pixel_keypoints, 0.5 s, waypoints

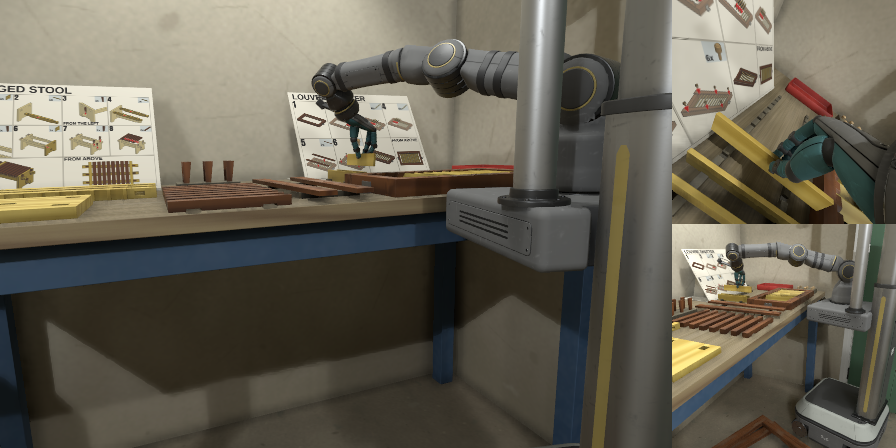R 69 -187 1181, -3 93 37, 93 -10 34, 2, tips 13 32 105, 17 46 106, 3 46 106. Base. Camera 893, -2 -99 -17

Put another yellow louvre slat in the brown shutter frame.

R589316353561387336566391336t501510497i500494498m500496498
